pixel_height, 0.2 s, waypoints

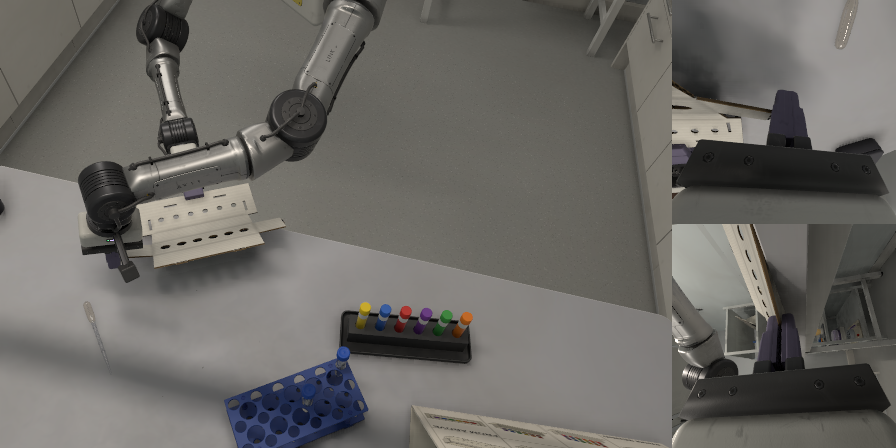R -217 936 724, 32 -1 -95, -1 100 -1, 2. L -323 877 533, -16 98 -6, -94 -17 -31, 0. Base. Camera 937, 7 81 58, 100 -8 0

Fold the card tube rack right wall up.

R193195000502502500498 L114246072500501500500 B500500500
